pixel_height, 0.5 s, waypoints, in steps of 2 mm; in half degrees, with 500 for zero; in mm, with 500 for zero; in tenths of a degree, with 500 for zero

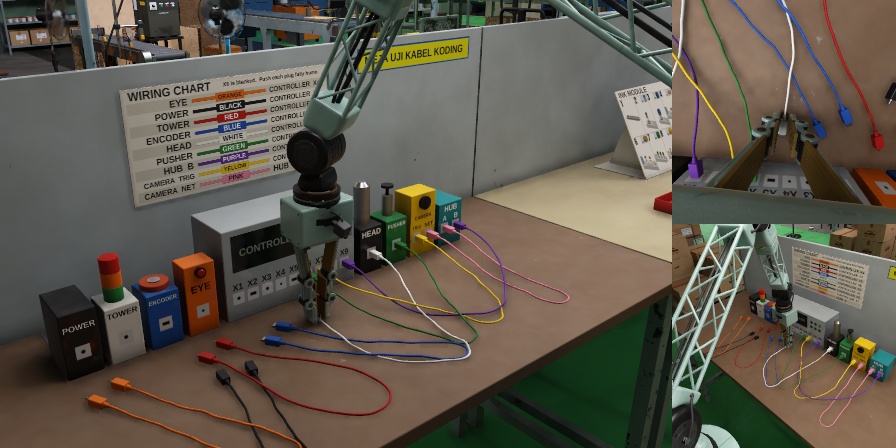R -50 660 1197, -3 100 4, -83 0 -55, 15. Base. Camera 1540, -1 37 93, 100 2 0

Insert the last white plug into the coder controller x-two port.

R314292457500501501485 B499500500
